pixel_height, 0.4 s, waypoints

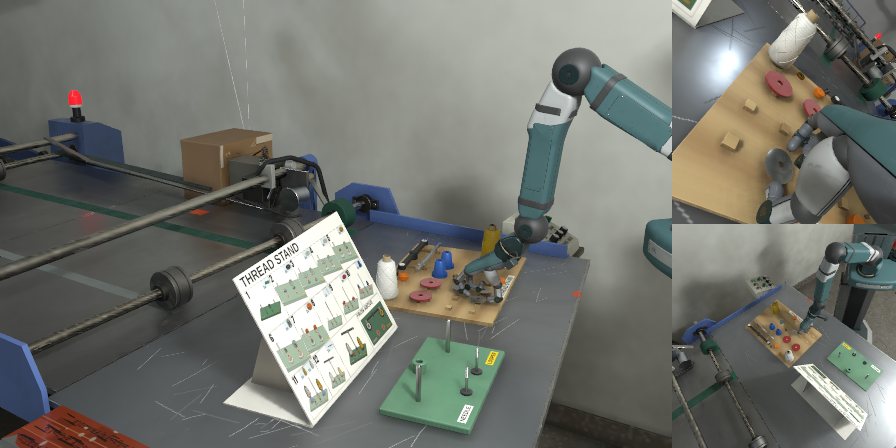R 333 743 1585, 0 100 0, -80 1 60, 28, tips 16 18 107, 16 76 107, 6 44 74. Base. Camera 757, -1 32 95, 100 2 0

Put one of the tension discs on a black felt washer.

R478300014500500500493t500505500i500495500m500500499
